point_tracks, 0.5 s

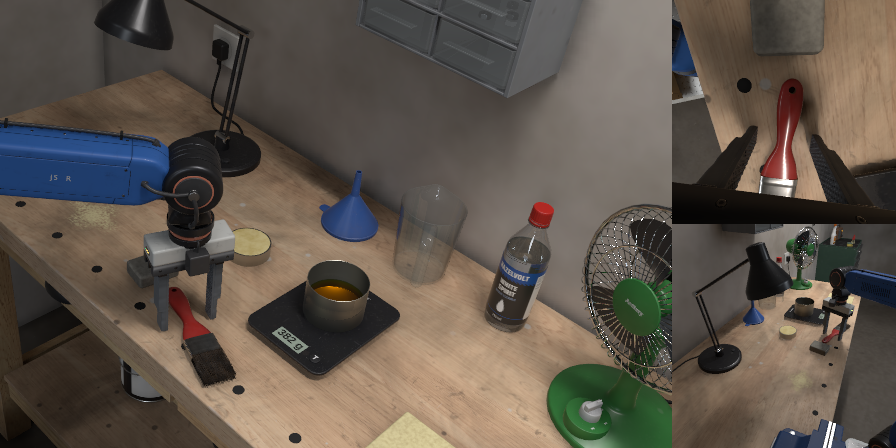R -242 148 1298, -14 80 59, 87 -18 45, 70. Camera 932, 14 -80 -59
0: (188.2, 257.4, 1.227)
1: (159.1, 320.8, 1.277)
2: (212.2, 307.9, 1.318)

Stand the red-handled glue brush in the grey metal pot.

0: (187.9, 257.0, 1.227)
1: (171.7, 317.6, 1.287)
2: (200.2, 310.7, 1.308)
